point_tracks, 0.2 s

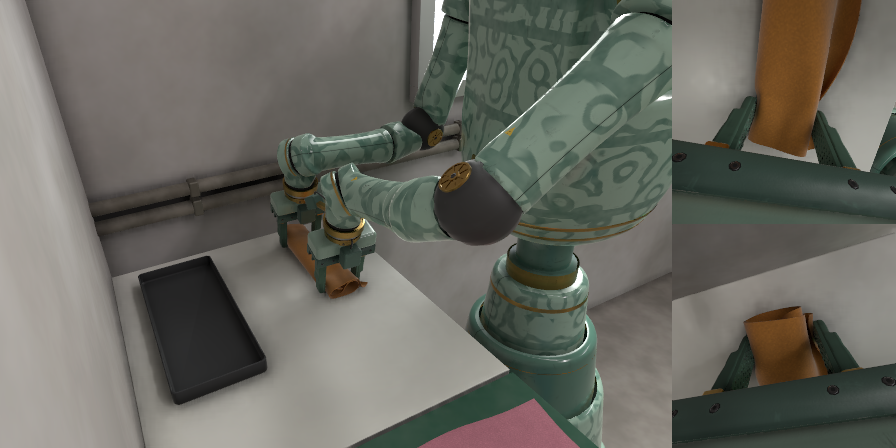R -79 27 1078, -7 74 67, 91 -24 35, 62. L 4 104 929, -6 74 67, 91 -23 34, 60. Base. Camera 548, -4 -88 -48
0: (299.2, 192.3, 0.997)
1: (280.3, 240.4, 1.064)
2: (315.7, 231.1, 1.092)
10: (341.7, 231.7, 0.849)
11: (356.2, 273.2, 0.943)
12: (317.4, 284.8, 0.915)
base: (0.000, 0.000, 0.000)

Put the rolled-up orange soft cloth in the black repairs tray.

0: (298.0, 193.0, 0.998)
1: (281.4, 240.4, 1.066)
2: (312.6, 232.2, 1.091)
10: (341.5, 232.5, 0.850)
11: (353.8, 274.4, 0.942)
12: (319.8, 284.7, 0.918)
